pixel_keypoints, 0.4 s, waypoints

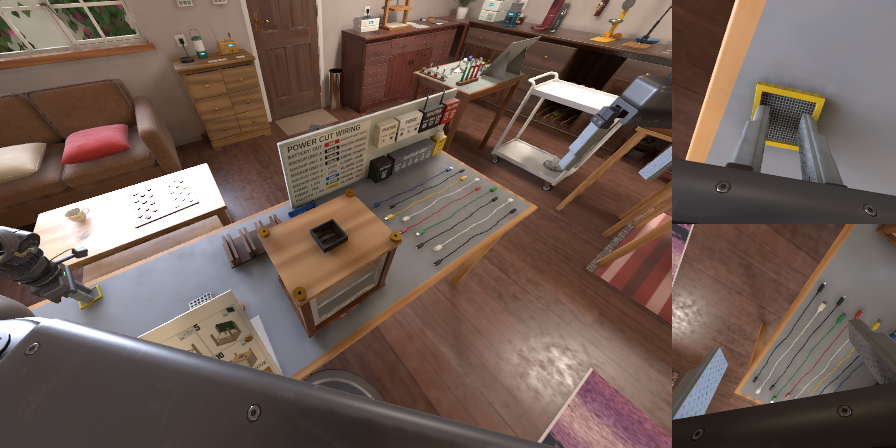R 449 -95 368, 0 64 77, -98 -16 13, 110. L -775 221 696, 0 64 77, 72 53 -45, 27. Base. Head 12 50. Camera 1453, 0 -64 -77

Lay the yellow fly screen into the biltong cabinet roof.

R857290500 L210575488250611487247593493 B500500500
